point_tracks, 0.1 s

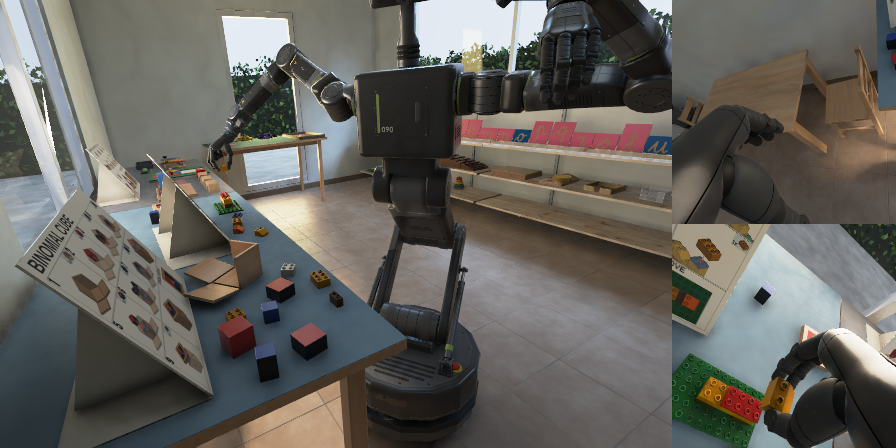R -464 -233 1420, 7 94 34, -91 20 -36, 25, tips 15 26 124, 24 66 125, 6 67 125, -10 43 56, -22 42 51. L 351 -215 573, 6 94 34, 46 -33 83, 96, tips 15 12 123, 21 -106 124, 4 -106 125, -13 -107 122, -28 -104 102. Base. Camera 1146, -6 -94 -34
0: (216.4, 136.4, 1.379)
1: (227.5, 165.5, 1.428)
2: (216.2, 167.1, 1.412)
3: (0.015, 0.026, 0.124)
4: (0.024, 0.066, 0.125)
5: (0.006, 0.067, 0.125)
6: (-0.010, 0.043, 0.056)
7: (-0.022, 0.042, 0.051)
10: (558.4, 9.8, 0.532)
11: (545.5, 92.4, 0.621)
12: (549.0, 93.8, 0.525)
13: (0.015, 0.012, 0.123)
14: (0.021, -0.106, 0.124)
15: (0.004, -0.106, 0.125)
16: (-0.013, -0.107, 0.122)
17: (-0.028, -0.104, 0.102)
base: (0.000, 0.000, 0.000)

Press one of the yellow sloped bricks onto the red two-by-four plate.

0: (218.5, 147.3, 1.403)
1: (227.6, 175.9, 1.449)
2: (220.1, 176.9, 1.439)
3: (0.019, 0.062, 0.109)
4: (0.021, 0.047, 0.118)
5: (0.005, 0.049, 0.117)
6: (-0.011, 0.044, 0.055)
7: (-0.022, 0.042, 0.050)
10: (558.2, 9.7, 0.532)
11: (545.4, 92.4, 0.621)
12: (548.9, 93.7, 0.525)
